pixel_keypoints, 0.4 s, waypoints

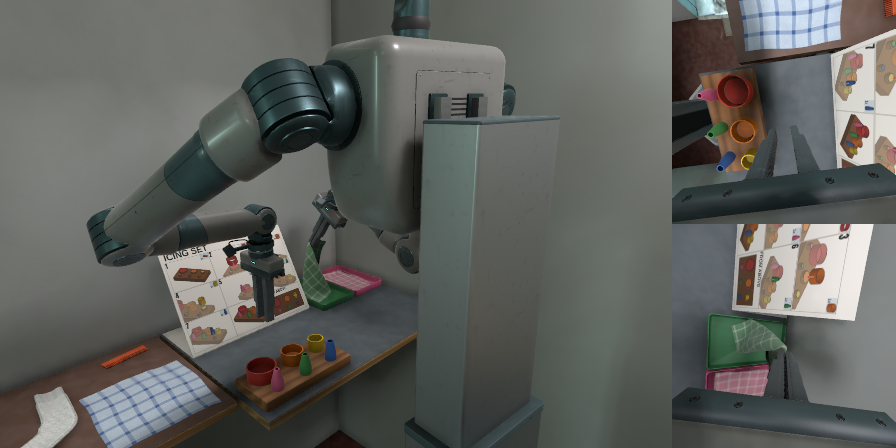R -76 58 1519, -41 73 54, -59 -67 46, 2. L -186 238 1164, 2 96 26, -71 -17 68, 26. Base. Camera 658, -2 -97 -26

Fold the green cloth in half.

R508469436493512440490508437 L426569500424629500434637500 B500500500
